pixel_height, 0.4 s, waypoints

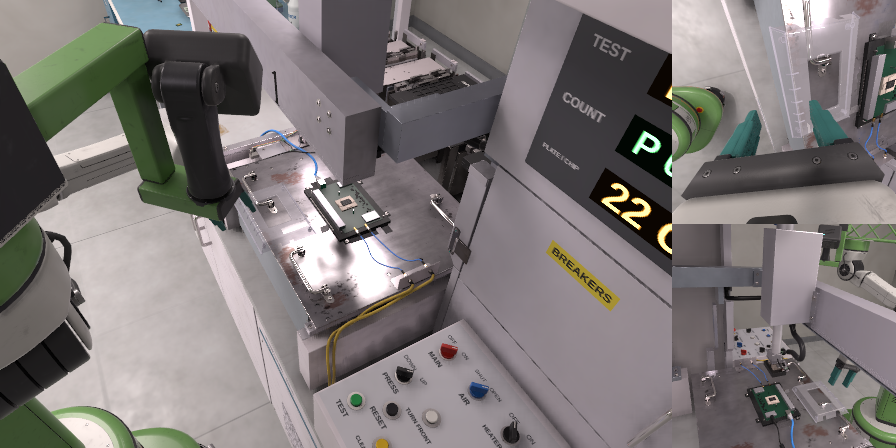R -214 754 754, 30 94 17, 84 -34 43, 69. Camera 813, 1 72 70, 100 -2 0

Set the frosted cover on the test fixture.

R236214056502500497497
